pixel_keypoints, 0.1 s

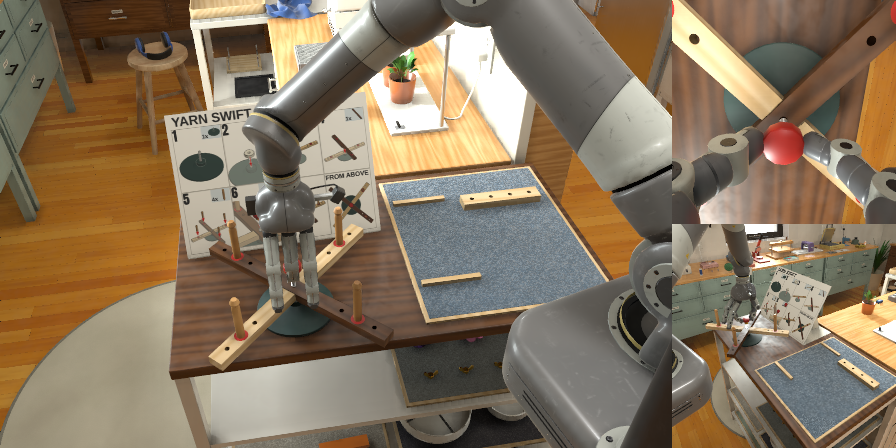R -80 71 1122, 4 79 61, 11 61 -79, 27, tips 0 -27 175, 30 95 176, 0 23 177, -30 95 176. Base. Camera 885, -4 -77 -64

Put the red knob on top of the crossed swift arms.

R450480503455551498456568508t500513496i500500500m500481493r500500500 B500500500
